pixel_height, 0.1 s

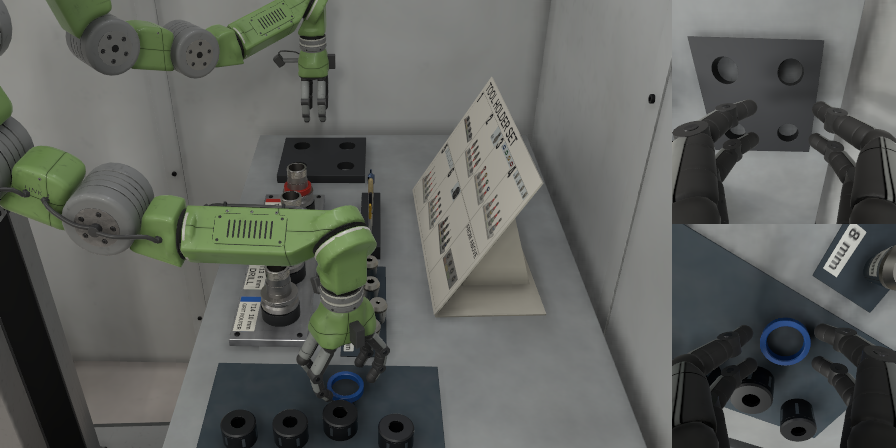R -9 780 758, 0 100 0, 88 0 47, 58, tips 19 -37 146, 18 37 146, -18 37 146, -18 -37 146. L -66 693 1526, 0 100 0, 5 0 100, 52, tips 18 34 147, 18 -34 147, -18 -34 146, -18 35 147. Base. Camera 812, -1 55 83, 100 3 0

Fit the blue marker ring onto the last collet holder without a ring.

R343375032500500500497t500502500i500497500m500497500r500502500 L315109119500500500499i500499499m500499500r500500500 B500500500
